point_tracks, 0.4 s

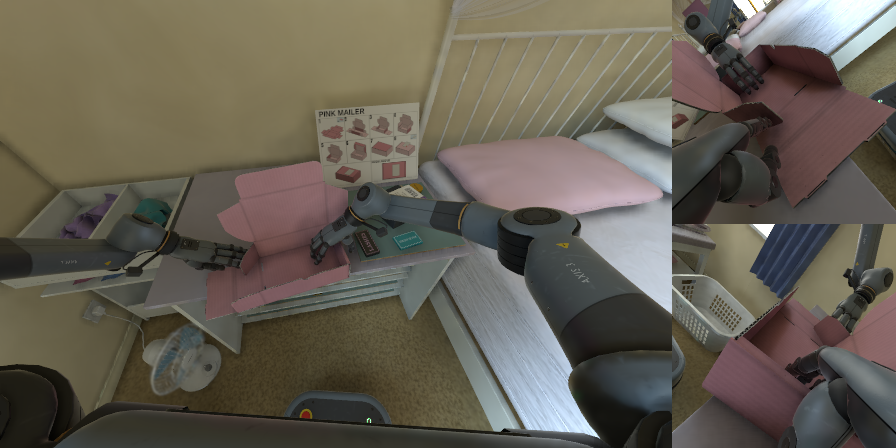R -6 94 708, -5 67 74, -95 21 -25, 96, tips 17 -10 122, 29 106 123, 6 107 124, -18 107 121. L -370 142 675, 0 67 74, -98 16 -14, 49, tips 28 -82 93, 33 -142 97, 6 -153 102, -22 -144 97. Base. Head 3 48. Camera 1364, 0 -67 -74
0: (334.8, 227.9, 0.620)
1: (350.1, 248.5, 0.723)
2: (315.3, 257.3, 0.694)
3: (0.017, -0.010, 0.122)
4: (0.029, 0.106, 0.123)
5: (0.006, 0.107, 0.124)
6: (-0.018, 0.107, 0.121)
10: (193.7, 246.6, 0.586)
11: (200.2, 272.3, 0.670)
12: (224.4, 268.0, 0.680)
13: (0.028, -0.082, 0.093)
14: (0.033, -0.142, 0.097)
15: (0.006, -0.153, 0.102)
16: (-0.022, -0.144, 0.097)
base: (0.000, 0.000, 0.000)
head: (0.052, 0.839)

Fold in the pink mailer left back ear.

0: (332.9, 231.7, 0.630)
1: (350.0, 250.9, 0.731)
2: (315.7, 260.6, 0.706)
3: (0.017, -0.008, 0.122)
4: (0.029, 0.105, 0.124)
5: (0.006, 0.108, 0.126)
10: (194.8, 252.1, 0.573)
11: (201.0, 277.8, 0.657)
12: (226.2, 272.9, 0.667)
13: (0.028, -0.082, 0.092)
14: (0.034, -0.145, 0.092)
15: (0.006, -0.152, 0.102)
16: (-0.022, -0.144, 0.098)
head: (0.055, 0.838)
